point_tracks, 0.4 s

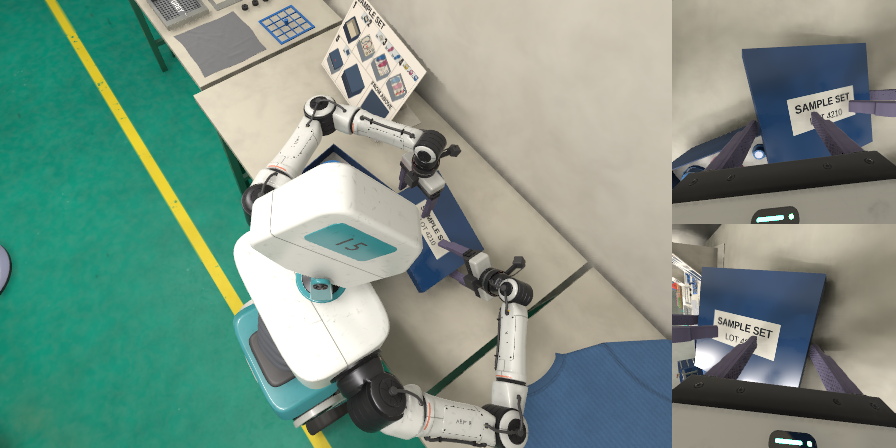R 332 103 1239, -37 -23 90, 39 84 38, 100. L 229 -72 1237, 2 44 90, 54 75 -38, 100. Base. Camera 1214, 1 -43 -90
0: (475.4, 272.0, 1.131)
1: (442.0, 241.5, 1.216)
2: (453.7, 274.3, 1.262)
10: (419.9, 176.6, 1.129)
11: (425.8, 213.9, 1.214)
12: (400.9, 183.8, 1.260)
base: (0.000, 0.000, 0.000)

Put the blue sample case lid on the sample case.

0: (474.0, 269.3, 1.131)
1: (440.6, 239.0, 1.216)
2: (452.4, 272.0, 1.262)
10: (421.2, 179.3, 1.130)
11: (427.0, 216.4, 1.215)
12: (402.1, 186.2, 1.260)
